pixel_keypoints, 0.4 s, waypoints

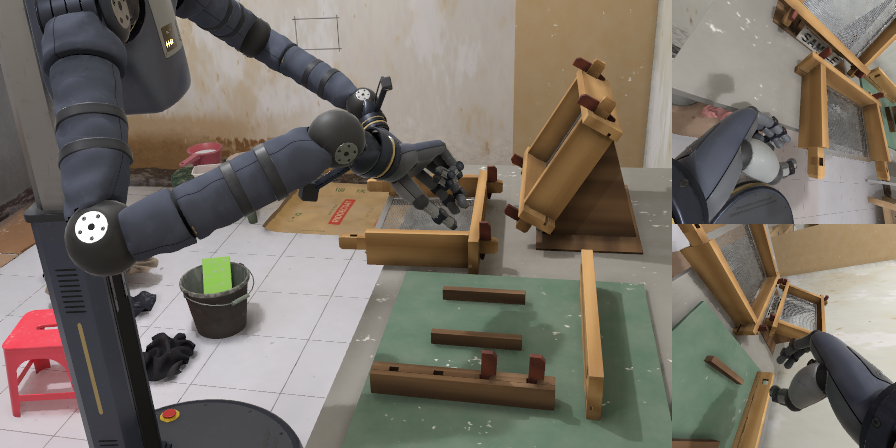R 164 -17 1077, 71 69 14, 33 -50 80, 34, tips 15 22 124, 24 71 126, 7 71 125, -10 40 66, -21 39 60. L 110 -89 1562, -25 72 -65, -90 -42 -12, 24, tips 15 -27 124, 21 -67 125, 4 -66 125, -13 -67 122, -28 -69 109. Camera 1413, -8 -91 -41

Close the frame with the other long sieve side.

R584382479623504479640474477t500500500i500501500m500501500r500501500l499500500 L563377503543427503560439502t500500500i500500500m500500500r500499500l500500500
